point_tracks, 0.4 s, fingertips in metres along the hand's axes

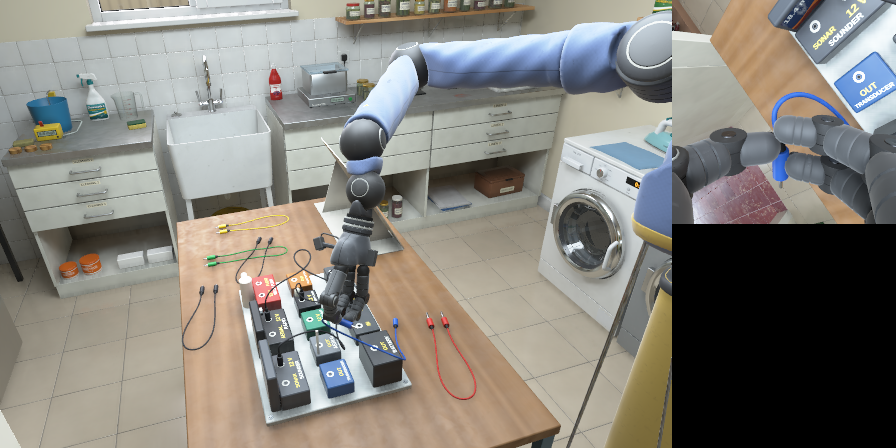R 5 191 961, -20 98 3, 44 6 90, 0, tips 0 -14 159, 15 2 159, -15 12 161. Base. Camera 871, -3 -87 -50
0: (349.7, 260.7, 0.957)
1: (335.1, 321.1, 0.952)
2: (339.5, 319.9, 0.970)
3 thumb: (0.000, -0.014, 0.159)
4 index: (0.015, 0.002, 0.159)
5 middle: (-0.015, 0.012, 0.161)
base: (0.000, 0.000, 0.000)

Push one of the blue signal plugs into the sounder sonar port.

0: (345.6, 288.2, 0.947)
1: (310.5, 335.4, 0.969)
2: (314.2, 332.4, 0.988)
3 thumb: (0.000, 0.000, 0.150)
4 index: (0.015, -0.007, 0.153)
5 middle: (-0.015, -0.001, 0.154)
